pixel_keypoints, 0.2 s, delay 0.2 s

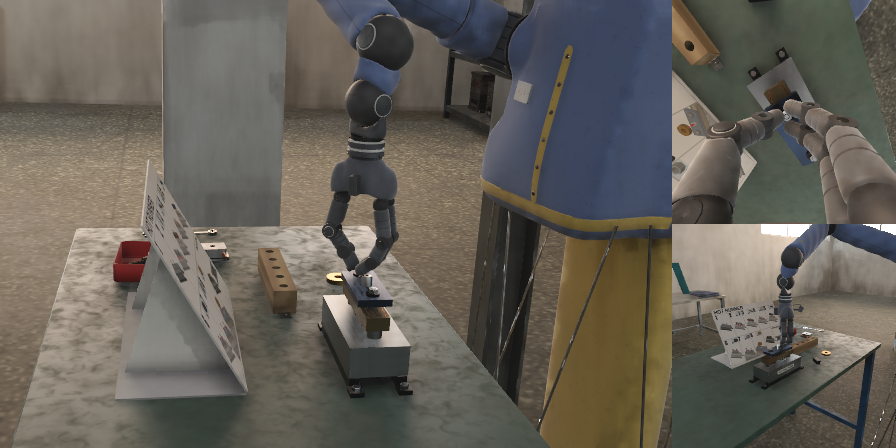R 38 61 1373, -5 96 28, 92 16 -36, 0, tips 0 -11 175, 15 9 178, -15 11 178. Base. Camera 604, 5 -96 -29

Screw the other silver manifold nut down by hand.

R527450501519550506526557496t500503499i500497499m500496498 B500500500
